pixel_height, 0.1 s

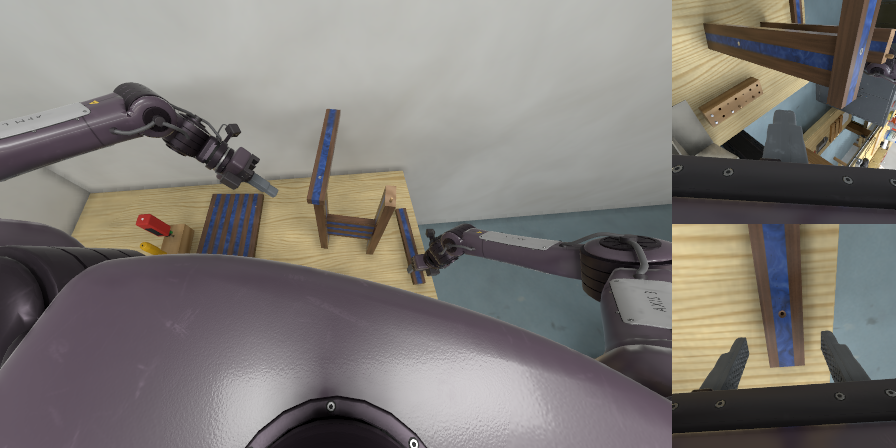R 317 835 209, 0 100 -1, 99 0 10, 72. L -164 483 322, 68 71 -18, 69 -70 -17, 0. Base. Camera 892, 0 90 43, 100 0 0

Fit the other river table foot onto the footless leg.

R417270033500500500500 L271191410500500500500 B500500500
